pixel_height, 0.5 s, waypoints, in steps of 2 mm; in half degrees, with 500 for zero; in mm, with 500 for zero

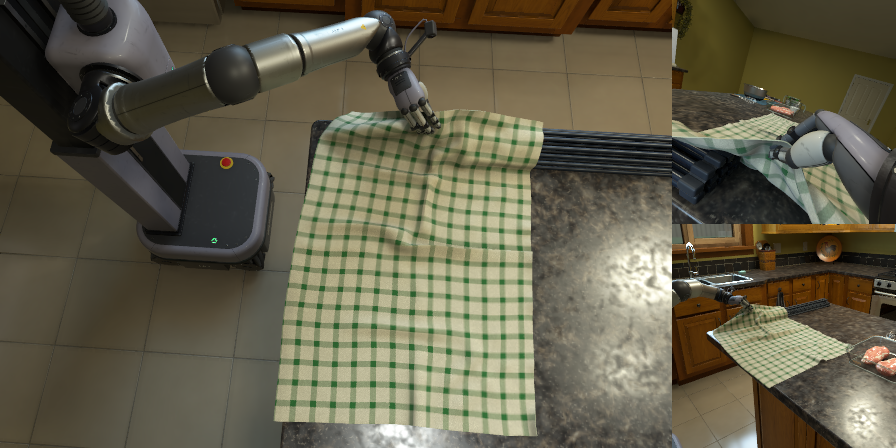R 182 764 461, 59 69 -41, -6 -47 -88, 0, tips 13 33 105, 18 41 105, 3 44 107, -10 39 102. Camera 1767, 0 95 33, 100 0 0

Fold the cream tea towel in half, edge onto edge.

R438135548508500499500t507542471i497475485m501485491r500501500
